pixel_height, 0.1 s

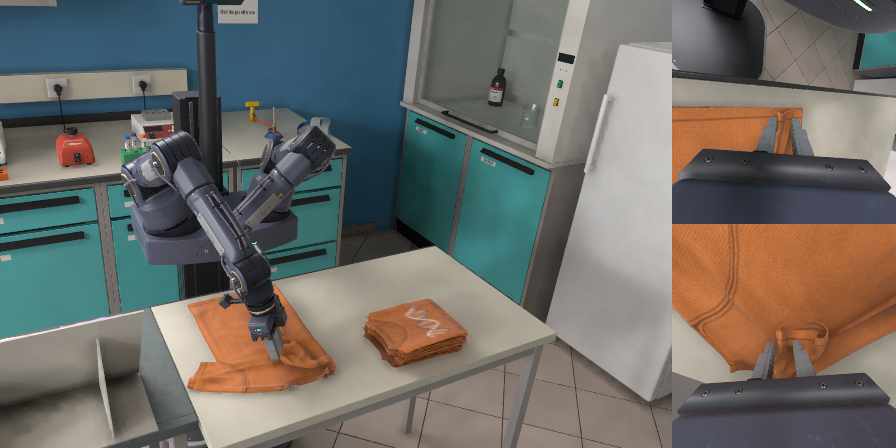R -87 858 1100, 26 96 6, 13 -9 99, 26. L -161 861 1392, 33 85 41, 77 -50 40, 20. Base. Camera 898, 3 43 90, 100 -6 0

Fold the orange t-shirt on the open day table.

R273337071500501500505 L254277063500500499505
